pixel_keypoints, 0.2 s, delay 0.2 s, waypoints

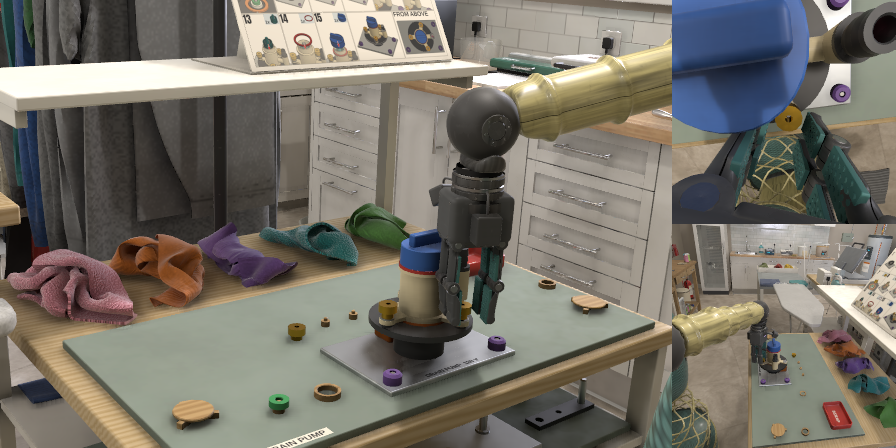R 166 101 1131, -4 95 30, 98 -3 21, 32. Camera 533, 3 -95 -30

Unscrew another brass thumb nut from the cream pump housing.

R642482502624622498644613507
